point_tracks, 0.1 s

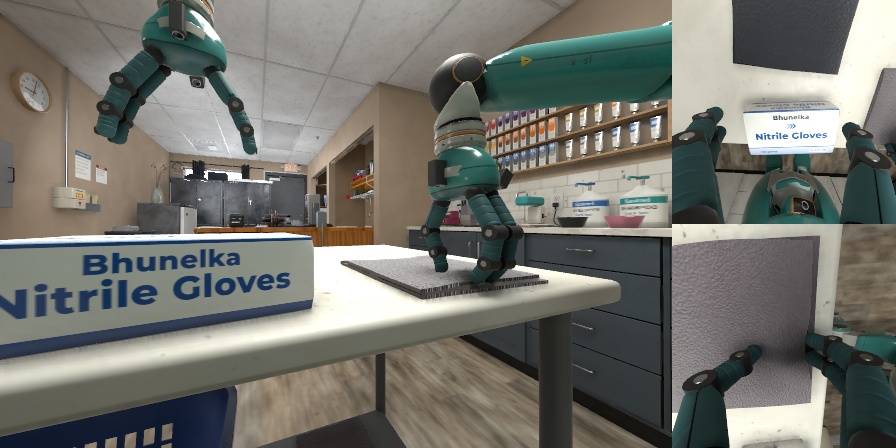R 162 53 290, 1 100 -2, 32 -3 -95, 48, tips 0 -34 146, 12 31 147, -12 32 147. L -189 -111 284, 0 100 0, 94 0 33, 126, tips 0 75 145, 12 -74 147, -12 -74 147. Head -20 0. Camera 926, 0 -100 0
0: (458.6, 172.1, 0.293)
1: (440.2, 260.7, 0.322)
2: (485.6, 268.7, 0.258)
3: (0.000, -0.034, 0.146)
4: (0.012, 0.031, 0.147)
5: (-0.012, 0.032, 0.147)
10: (186.1, 40.8, 0.285)
11: (247.6, 142.1, 0.308)
12: (112.4, 126.8, 0.260)
13: (0.000, 0.075, 0.145)
14: (0.012, -0.074, 0.147)
15: (-0.012, -0.074, 0.147)
head: (-0.341, -0.004)

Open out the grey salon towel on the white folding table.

0: (456.5, 173.4, 0.296)
1: (440.9, 261.5, 0.321)
2: (479.4, 268.3, 0.265)
3: (0.000, -0.029, 0.146)
4: (0.012, 0.026, 0.147)
5: (-0.012, 0.027, 0.147)
10: (186.0, 40.9, 0.285)
11: (247.6, 142.2, 0.308)
12: (112.4, 126.8, 0.260)
